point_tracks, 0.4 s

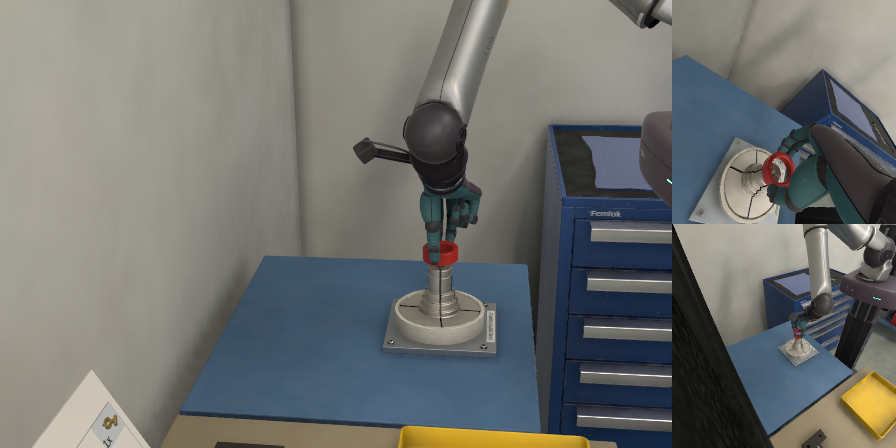R 152 33 1389, 3 93 38, 30 -37 88, 45, tips 16 16 124, 24 76 125, 6 77 125, -10 43 56, -22 42 51. Base. Camera 690, -3 -93 -37
0: (439.5, 167.9, 1.343)
1: (434.0, 254.2, 1.360)
2: (443.1, 237.0, 1.417)
3: (0.016, 0.016, 0.124)
4: (0.024, 0.076, 0.125)
5: (0.006, 0.077, 0.125)
6: (-0.010, 0.043, 0.056)
7: (-0.022, 0.042, 0.051)
base: (0.000, 0.000, 0.000)

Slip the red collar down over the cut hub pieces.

0: (439.7, 170.9, 1.347)
1: (435.0, 255.3, 1.369)
2: (442.0, 242.5, 1.413)
3: (0.017, 0.038, 0.120)
4: (0.023, 0.065, 0.123)
5: (0.006, 0.066, 0.122)
6: (-0.010, 0.042, 0.056)
7: (-0.021, 0.041, 0.051)
